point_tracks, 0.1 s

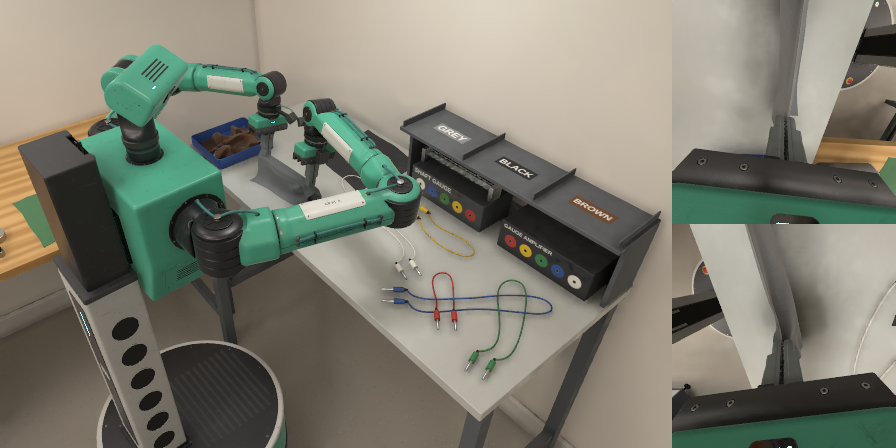R -72 -120 1637, -15 83 54, 77 -25 59, 2. L -211 -218 1755, -13 83 54, -76 27 -59, 2. Base. Camera 1891, 0 -77 -64
0: (314.8, 142.0, 1.572)
1: (306.2, 181.3, 1.631)
2: (312.4, 179.7, 1.644)
10: (267.7, 113.7, 1.690)
11: (262.2, 151.5, 1.748)
12: (268.2, 150.1, 1.761)
base: (0.000, 0.000, 0.000)

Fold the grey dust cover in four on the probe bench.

0: (321.8, 144.4, 1.594)
1: (311.8, 183.3, 1.649)
2: (317.3, 182.2, 1.661)
10: (274.7, 116.3, 1.711)
11: (267.5, 153.6, 1.766)
12: (272.9, 152.6, 1.778)
